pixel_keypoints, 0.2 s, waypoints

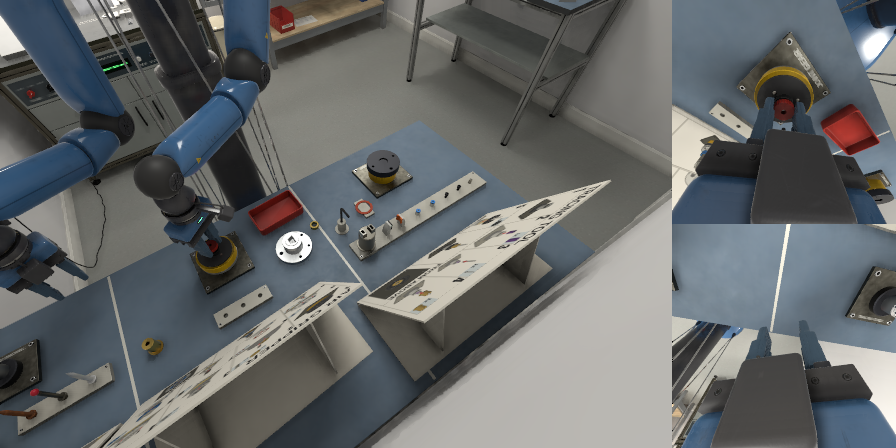R -549 122 638, 6 56 82, -57 69 -44, 42. L -289 48 713, 5 57 82, 31 -79 53, 29. Base. Camera 680, -5 -57 -82

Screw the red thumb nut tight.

R180545500 L351483500381513506366548494 B500500500
